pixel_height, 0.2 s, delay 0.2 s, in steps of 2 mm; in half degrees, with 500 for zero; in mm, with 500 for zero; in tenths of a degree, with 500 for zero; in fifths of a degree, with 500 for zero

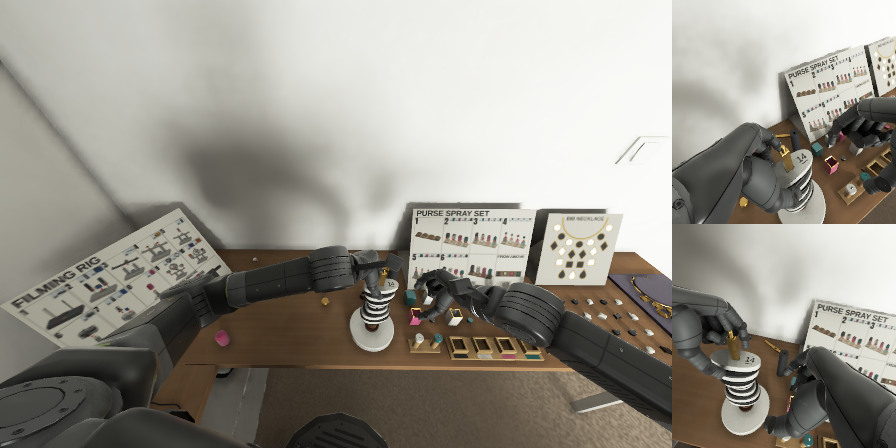R 204 495 284, -46 88 7, 14 0 99, 43, tips 15 7 125, 15 86 125, 7 44 74, -10 40 66, -22 39 59. L 108 482 320, 43 90 -8, -19 0 -98, 33, tips 15 -14 124, 15 -80 125, 6 -43 73, -9 -39 64, -22 -40 57. Base. Head 15 42. Camera 1496, 0 66 75, 100 0 0

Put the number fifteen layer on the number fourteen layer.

R420298501500500500500t501500500i500500500m500500500r500500500l500500500 L351269513499489499501t500500500i500500500m500500500r499499501l500500502 B500500500 E501500
